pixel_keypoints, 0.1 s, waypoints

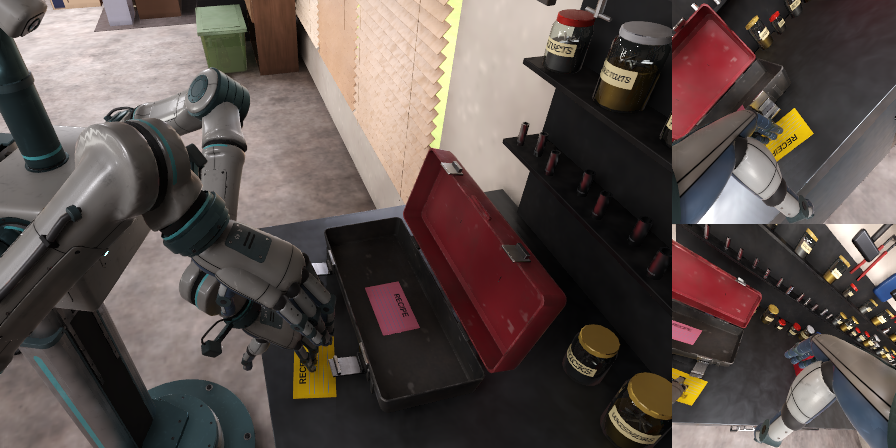R -64 97 531, 1 76 65, 99 9 -11, 93, tips 15 -10 122, 21 103 119, 4 105 123, -13 105 119, -28 101 98. L -99 251 853, -7 76 65, -100 -2 -7, 93, tips 15 10 122, 21 -103 119, 4 -105 123, -13 -106 119, -28 -102 98. Camera 777, -1 -76 -65

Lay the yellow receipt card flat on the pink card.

R431509500 L444647515413709515476709513
